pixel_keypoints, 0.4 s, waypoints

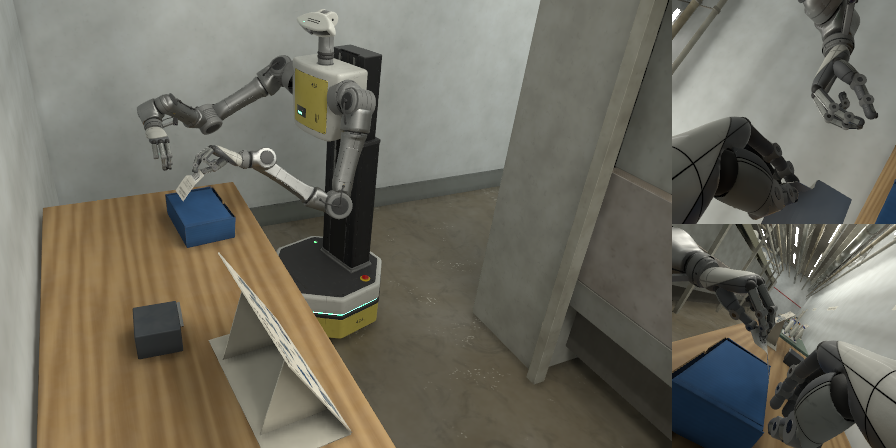R -605 -208 1988, 13 98 12, 38 7 -92, 8, tips 17 38 134, 26 62 135, 7 62 135, -11 44 72. L -468 -180 1891, -73 64 -23, 57 76 32, 0, tips 18 -47 134, 26 -58 135, 6 -56 135, -11 -44 66. Base. Camera 1009, 5 -86 -50

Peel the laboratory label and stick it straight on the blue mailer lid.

R326364493331415500332415490t498489500i500512500m500512500r500500500 L390390503365427503360416501t498497500i500501500m500500499r500500500
